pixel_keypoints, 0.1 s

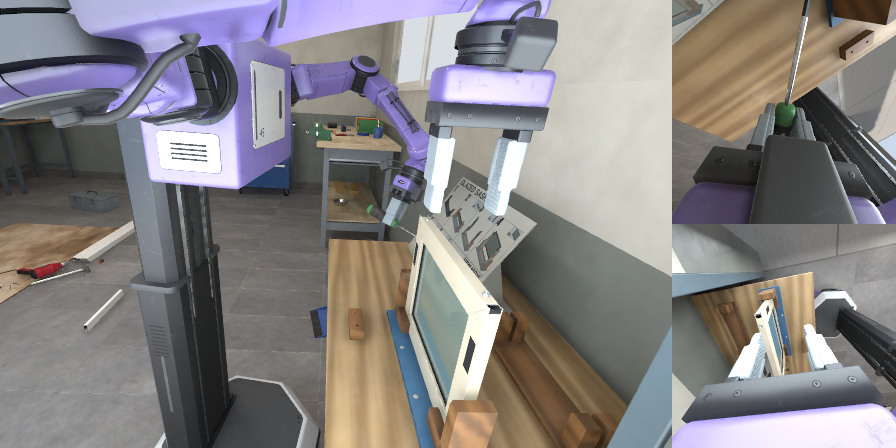R 134 -26 341, -5 93 37, -100 -4 -4, 55. L 155 -8 919, -40 90 15, -55 -11 -83, 28. Base. Camera 496, 5 -93 -37

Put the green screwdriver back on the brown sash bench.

R655273493663466492592461493 L566450506548509533553510504 B500500500
